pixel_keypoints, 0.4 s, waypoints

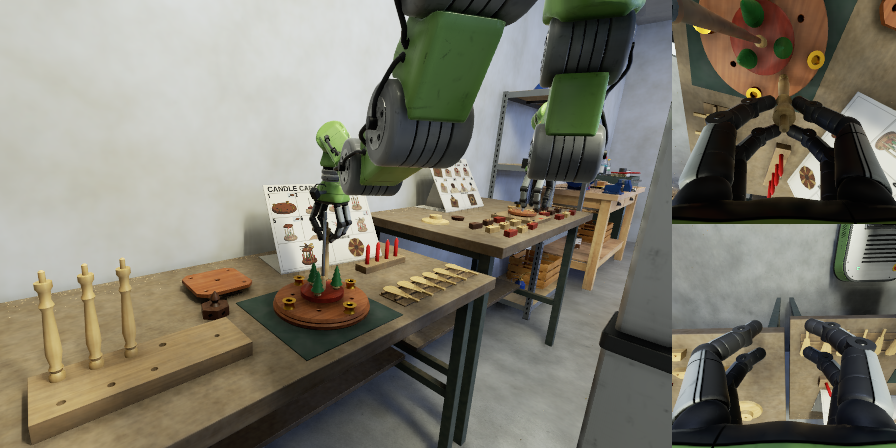R 609 -63 1033, -5 97 22, -74 11 -66, 46, tips 18 -31 147, 18 31 146, -18 31 146, -18 -31 146. L -17 32 910, -5 97 23, -83 -17 53, 17, tips 18 16 146, 18 -17 145, -18 -10 143, -18 11 143. Base. Camera 1160, 5 -97 -22

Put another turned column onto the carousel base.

R703409500701467503692469497t500499500i500500500m500500500r500500500 L495447499485510502501515495t500506500i500495501m500488503r500511503 B500500500
